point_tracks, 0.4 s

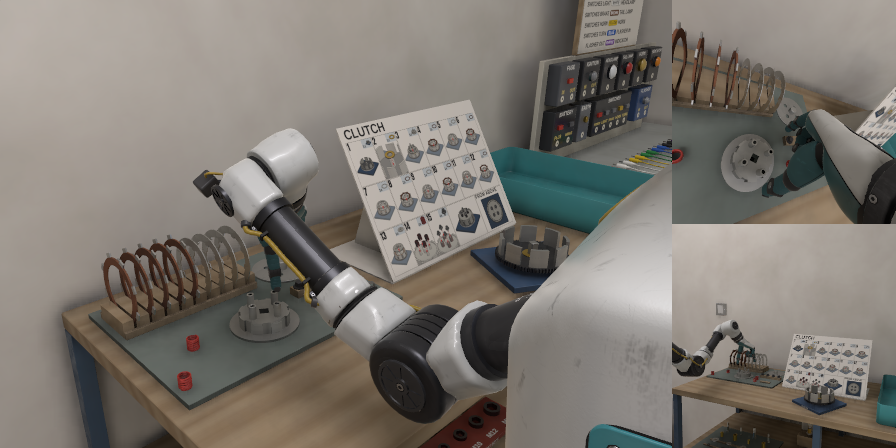R -98 67 933, 1 93 37, -19 -36 92, 62, tips 15 -6 125, 15 99 125, 6 43 74, -10 40 66, -22 39 60. Base. Camera 512, -1 -93 -37
0: (267.8, 193.0, 0.889)
1: (274.4, 277.9, 0.896)
2: (269.6, 255.6, 0.971)
3: (0.015, -0.006, 0.125)
4: (0.015, 0.099, 0.125)
5: (0.006, 0.043, 0.074)
6: (-0.010, 0.040, 0.066)
7: (-0.022, 0.039, 0.060)
base: (0.000, 0.000, 0.000)

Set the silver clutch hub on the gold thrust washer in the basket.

0: (257.5, 208.7, 0.890)
1: (264.6, 293.2, 0.897)
2: (259.0, 269.7, 0.972)
6: (-0.010, 0.041, 0.066)
7: (-0.021, 0.039, 0.060)
